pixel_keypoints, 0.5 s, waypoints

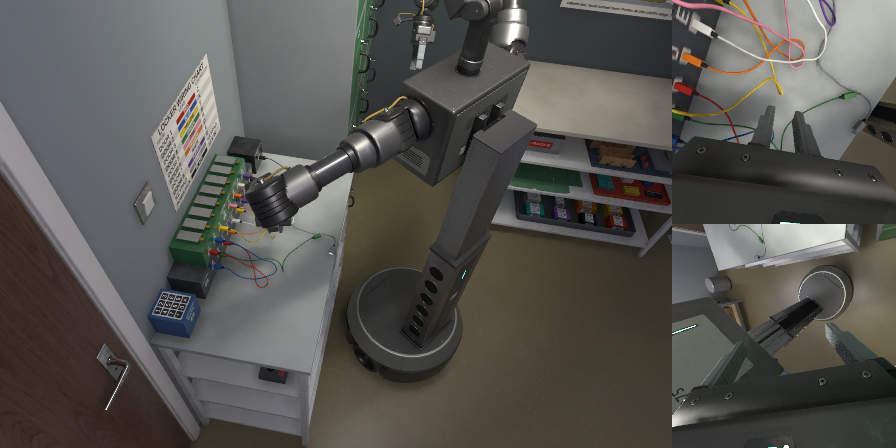R 270 -536 1578, -12 95 29, 1 -30 96, 110. L -204 18 1566, -6 42 90, 100 -3 8, 26. Base. Camera 1348, 5 -63 -77

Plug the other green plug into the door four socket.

R584206500 L459483540474509529465499544 B500500500
